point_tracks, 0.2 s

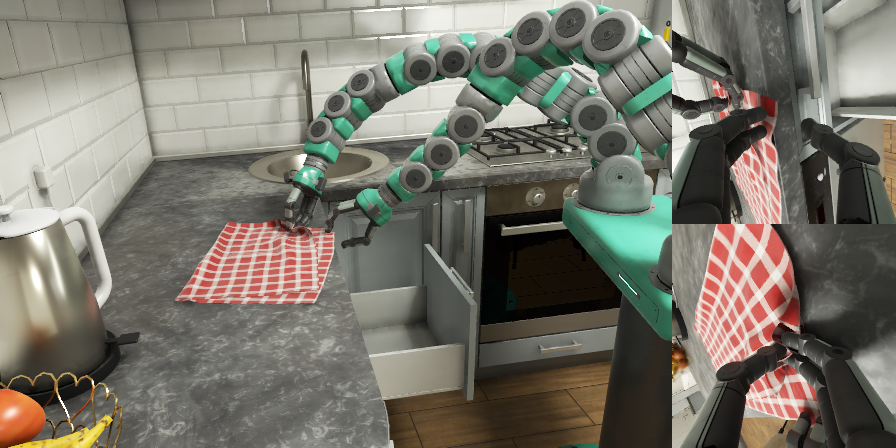R -107 2 1283, -35 92 -15, 47 31 83, 0, tips 0 -5 146, 12 5 146, -12 3 148. L 7 26 1266, -73 58 37, 66 73 16, 37, tips 0 27 145, 12 -27 146, -12 -27 146. Camera 1324, -6 -93 -36
0: (308.7, 179.2, 1.302)
1: (288.9, 222.7, 1.275)
2: (293.2, 225.3, 1.291)
3: (0.000, -0.005, 0.146)
4: (0.012, 0.005, 0.146)
5: (-0.012, 0.003, 0.148)
10: (375.7, 204.0, 1.222)
11: (346.0, 242.2, 1.270)
12: (330.2, 224.9, 1.261)
13: (0.000, 0.027, 0.145)
14: (0.012, -0.027, 0.146)
15: (-0.012, -0.027, 0.146)

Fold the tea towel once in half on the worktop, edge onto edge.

0: (308.6, 180.7, 1.304)
1: (288.2, 223.8, 1.276)
2: (292.6, 226.5, 1.292)
3: (0.000, 0.007, 0.140)
4: (0.012, -0.001, 0.144)
5: (-0.012, -0.008, 0.142)
10: (373.5, 202.7, 1.227)
11: (342.8, 240.5, 1.272)
12: (328.3, 224.7, 1.262)
13: (0.000, 0.025, 0.145)
14: (0.012, -0.025, 0.146)
15: (-0.012, -0.025, 0.146)
